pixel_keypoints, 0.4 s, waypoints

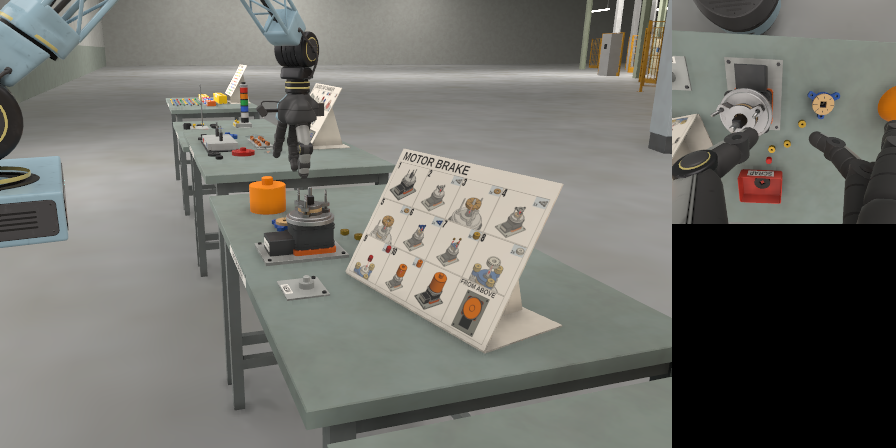R -93 -146 1474, 0 96 28, -29 -26 92, 68, tips 0 -47 176, 30 125 157, 0 45 178, -30 123 159. Base. Camera 472, 0 -96 -28

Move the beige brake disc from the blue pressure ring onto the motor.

R451372565456445564448434565t500500500i500500500m500500500r500502498 B500500500
